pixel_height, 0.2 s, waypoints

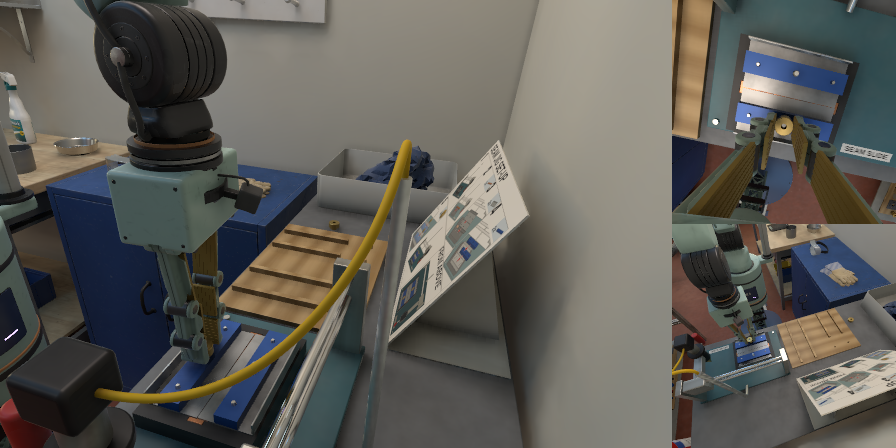R -157 364 394, 0 100 0, -19 0 -98, 25. Camera 439, 2 44 90, 100 -5 0

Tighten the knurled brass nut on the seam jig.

R200336075500500500475
